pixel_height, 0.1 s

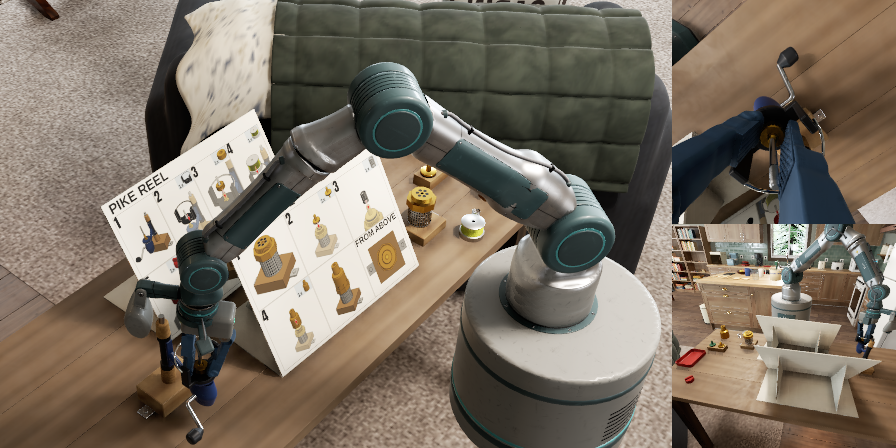R -202 1265 1078, -11 99 1, -99 -11 4, 23. Base. Camera 1410, 2 66 75, 100 -3 0

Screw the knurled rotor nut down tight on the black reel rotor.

R194363144499533500492 B500500500
